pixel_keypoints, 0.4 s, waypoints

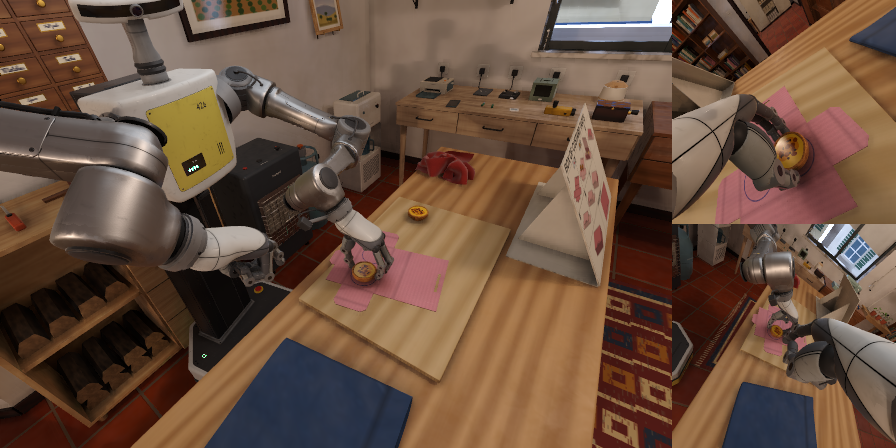R -132 100 489, 8 79 61, 70 -48 53, 0, tips 27 86 102, 31 118 131, 5 44 71, -11 41 63. L 70 107 749, 8 79 61, -90 -19 38, 53, tips 13 -15 134, 25 -85 135, 6 -84 136, -11 -45 64. Base. Camera 581, -8 -79 -61

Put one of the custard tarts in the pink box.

R393504500t500500500i500500500m500500499r500500500 L525508499516561495539569503t500497500i500502500m501501500r500499499 B500500500
